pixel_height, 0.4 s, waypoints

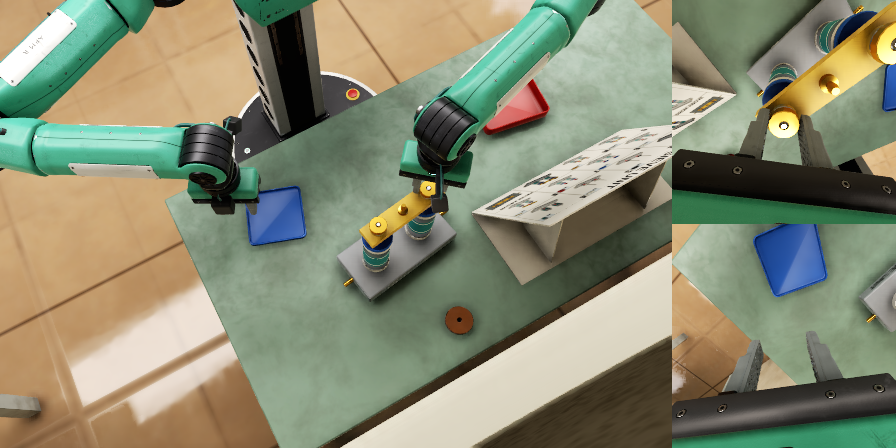R -223 915 387, 0 100 1, 100 0 -1, 47. L 127 907 415, 0 100 1, -97 0 24, 32. Base. Camera 1155, -4 93 36, 100 5 0

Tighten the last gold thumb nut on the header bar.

R236207240 L428188248500502500494 B500500500
